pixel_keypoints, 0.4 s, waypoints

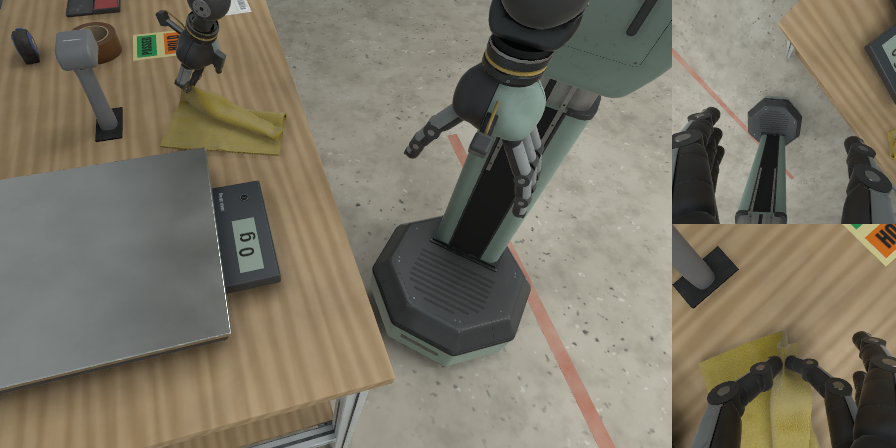R -323 -312 961, -42 39 82, 38 -75 55, 1, tips 0 -11 145, 23 78 145, 0 8 147, -23 83 143. L 167 -68 546, -4 58 81, -87 -42 26, 126, tips 0 76 145, 23 -74 147, 0 -74 147, -23 -74 147. Camera 1566, 4 -58 -81

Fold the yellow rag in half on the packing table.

R351242481340310477342303474t500514494i500500500m500479490r500495501 L663301501
